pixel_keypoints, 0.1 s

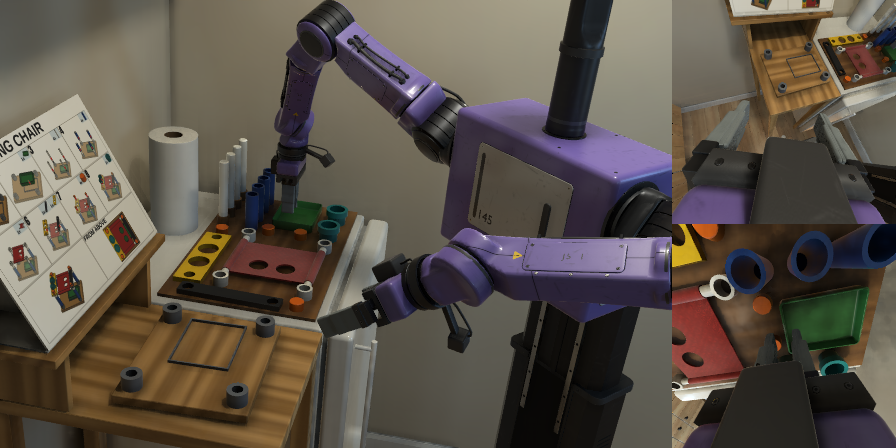R -109 -45 1910, -7 90 44, 18 -42 89, 24. L 22 118 1111, -67 32 67, 60 -31 74, 94. Base. Camera 1735, 7 -90 -44

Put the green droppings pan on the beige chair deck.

R455409505451486504455474504 L579608493541609496488655500 B500500500
